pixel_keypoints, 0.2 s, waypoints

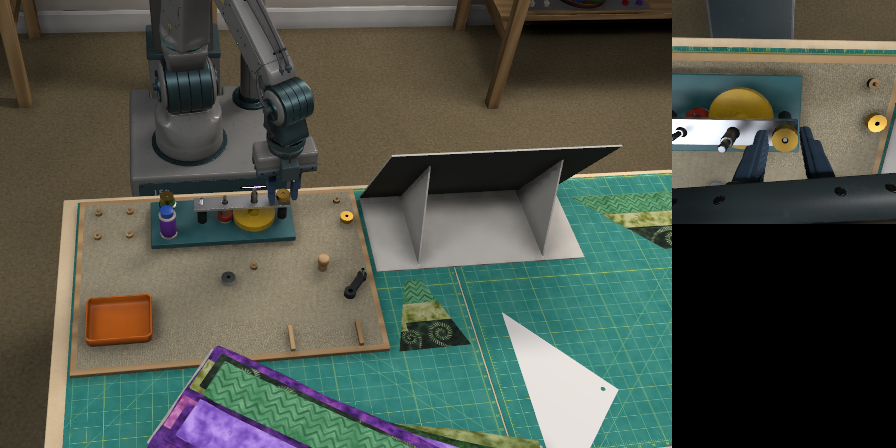R -100 -57 1563, -9 66 75, 96 -13 24, 32. Base. Camera 1223, 9 -66 -74

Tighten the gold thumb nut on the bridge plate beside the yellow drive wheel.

R449384500437455501456452499 B500500500
